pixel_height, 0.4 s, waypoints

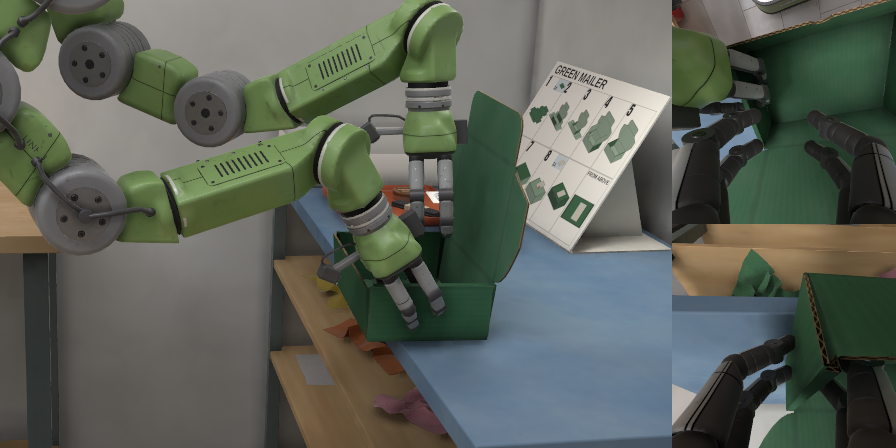R 139 492 1343, 51 85 15, -27 -1 96, 4, tips 18 6 143, 18 25 144, -18 22 145, -18 3 143. L 146 389 1421, 9 99 -10, 8 9 99, 46, tips 18 31 147, 18 -31 147, -18 -31 147, -18 31 147. Base. Camera 531, 1 27 96, 100 -5 0

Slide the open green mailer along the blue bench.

R453311040500497499496t500514491i500478492m500470486r500524483 L402199150513507499499t500500500i500500500m500500501r500500500 B500500500
